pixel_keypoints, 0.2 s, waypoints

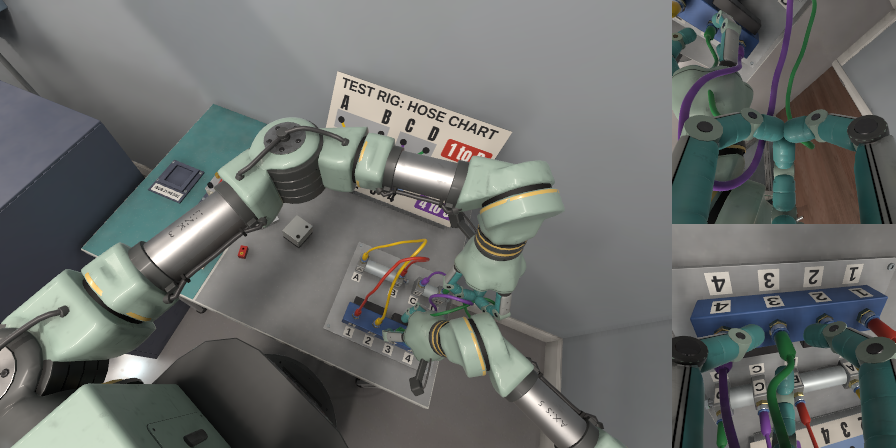R 145 234 662, -26 25 93, -56 -83 7, 38, tips 0 -27 146, 23 13 147, -23 14 147. L 241 128 523, 14 67 73, 67 -61 43, 1, tips 0 8 134, 7 -3 135, -8 -5 134. Base. Camera 765, 9 -47 -88

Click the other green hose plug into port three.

R598669493574677494559643494t500500500i500500500m500500500 L654548501639605499635614503t500491493i485508488m514508489 B500500500
